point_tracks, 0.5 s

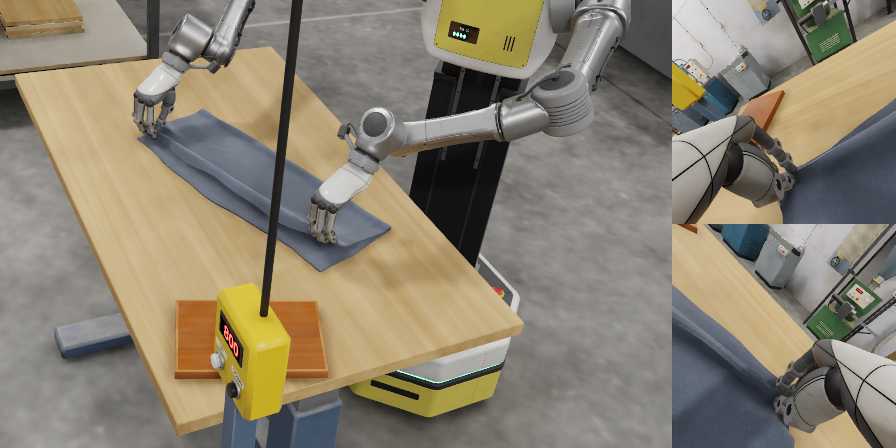R -415 -218 2099, -15 81 57, -64 36 -67, 0, tips 19 51 131, 26 64 136, 4 61 136, -11 55 132. L -23 15 1807, -15 81 57, 64 -35 68, 0, tips 19 -50 132, 27 -63 137, 3 -59 136, -11 -52 132. Camera 1143, 13 -80 -59
0: (156.8, 82.0, 2.030)
1: (158.4, 127.4, 2.106)
2: (151.6, 129.9, 2.092)
3: (0.019, 0.051, 0.131)
4: (0.026, 0.064, 0.136)
5: (0.004, 0.061, 0.136)
6: (-0.011, 0.055, 0.132)
10: (332.2, 179.9, 1.740)
11: (326.5, 228.6, 1.814)
12: (319.9, 232.2, 1.801)
13: (0.019, -0.050, 0.132)
14: (0.027, -0.063, 0.137)
15: (0.003, -0.059, 0.136)
16: (-0.011, -0.052, 0.132)

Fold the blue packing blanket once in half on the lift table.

0: (157.1, 82.9, 2.032)
1: (161.7, 127.0, 2.114)
2: (149.0, 131.8, 2.088)
3: (0.016, 0.031, 0.135)
4: (0.025, 0.065, 0.135)
5: (0.006, 0.066, 0.135)
6: (-0.011, 0.066, 0.132)
10: (332.3, 179.9, 1.739)
11: (326.6, 228.7, 1.814)
12: (320.0, 232.3, 1.801)
13: (0.024, -0.085, 0.110)
14: (0.019, -0.033, 0.122)
15: (0.005, -0.045, 0.128)
16: (-0.011, -0.053, 0.132)
